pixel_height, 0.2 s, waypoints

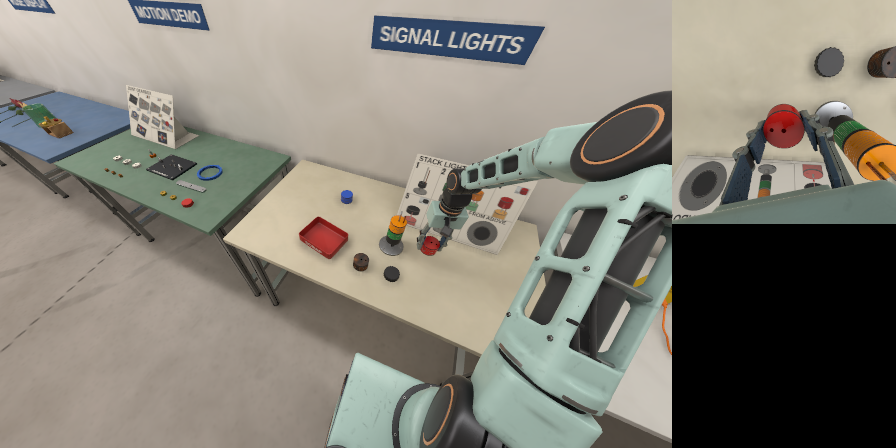R 332 644 462, 0 100 0, -99 0 11, 57. Base. Camera 762, 0 76 65, 100 0 0

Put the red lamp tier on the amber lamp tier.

R431230179499501500490 B500500500
